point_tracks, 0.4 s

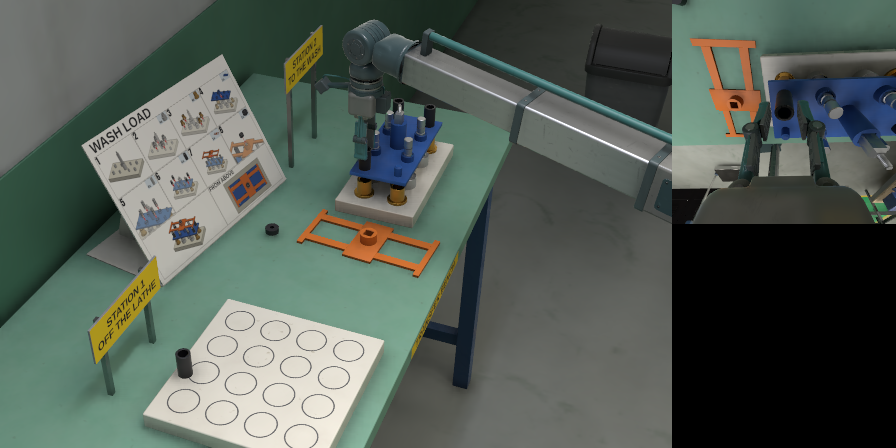R 58 -156 1944, 0 81 59, 36 -55 75, 34. Base. Camera 1138, 0 -81 -59
0: (365.0, 92.7, 1.873)
1: (359.1, 152.2, 1.923)
2: (368.3, 139.1, 1.964)
base: (0.000, 0.000, 0.000)

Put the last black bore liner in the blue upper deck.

0: (349.1, 95.8, 1.817)
1: (343.6, 157.0, 1.868)
2: (353.3, 143.4, 1.908)
